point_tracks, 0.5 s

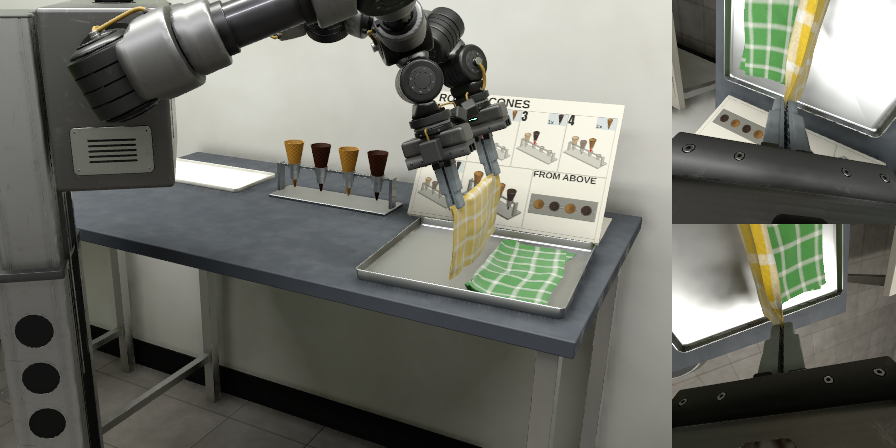R 201 -38 1228, 31 94 15, 84 -20 -51, 2. L 306 -106 1432, 31 94 15, -84 20 51, 3. Base. Camera 1369, 0 -95 -32
0: (433.5, 132.2, 1.211)
1: (448.3, 202.0, 1.234)
2: (460.6, 199.1, 1.223)
10: (473.8, 109.8, 1.414)
11: (485.8, 170.0, 1.437)
12: (496.8, 167.3, 1.426)
base: (0.000, 0.000, 0.000)

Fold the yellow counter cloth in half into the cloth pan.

0: (409.0, 163.6, 1.259)
1: (429.2, 229.1, 1.278)
2: (439.4, 226.1, 1.267)
10: (451.9, 137.4, 1.462)
11: (468.5, 194.4, 1.480)
12: (477.5, 191.5, 1.470)
